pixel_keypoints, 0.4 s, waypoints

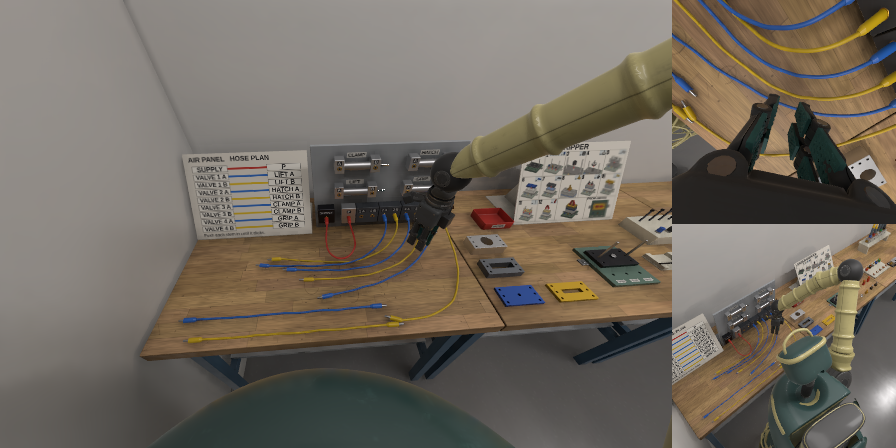R 248 45 663, -3 69 72, 77 -44 46, 24. Head 6 43. Camera 610, 0 -73 -68

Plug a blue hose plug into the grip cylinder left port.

R560505441548559436551541452 E499500
